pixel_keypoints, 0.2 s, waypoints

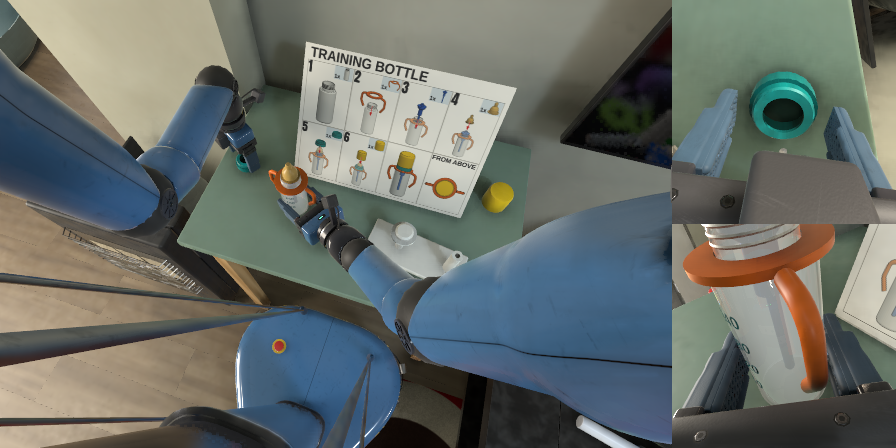R -95 -62 827, -64 -58 51, 76 -59 28, 57. L -227 -169 890, 1 43 90, -66 -68 33, 72. Base. Camera 764, 0 -43 -90

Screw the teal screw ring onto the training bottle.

R490503501447471502469446499 L396352510400384508419416511
